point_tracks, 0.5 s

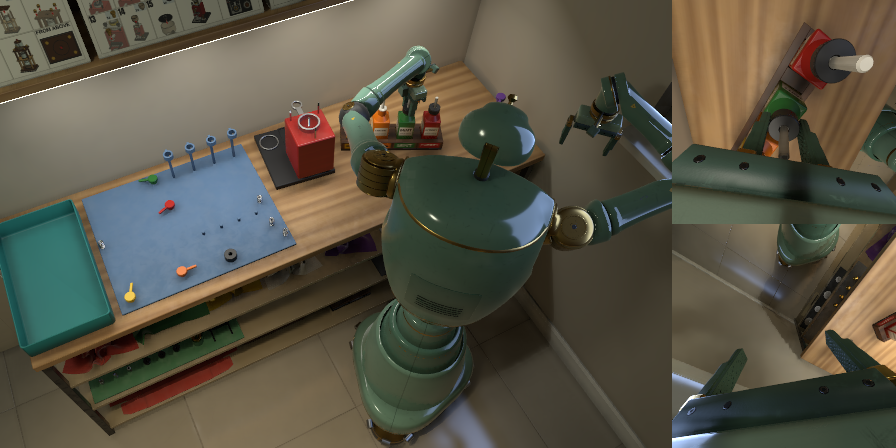R 693 -220 1698, -4 55 83, -94 -29 15, 110. L 246 -392 2055, -4 56 83, 38 78 -50, 38. Base. Camera 2451, 4 -55 -83
0: (600.4, 113.9, 1.598)
1: (606.7, 150.4, 1.688)
2: (559.9, 137.8, 1.707)
10: (413.0, 80.4, 1.955)
11: (411.4, 112.9, 2.040)
12: (404.0, 101.2, 2.069)
base: (0.000, 0.000, 0.000)

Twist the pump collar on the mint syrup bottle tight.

0: (600.3, 113.8, 1.598)
1: (606.7, 150.4, 1.688)
2: (559.8, 137.7, 1.708)
10: (412.7, 80.4, 1.956)
11: (412.0, 114.5, 2.037)
12: (403.0, 99.7, 2.074)
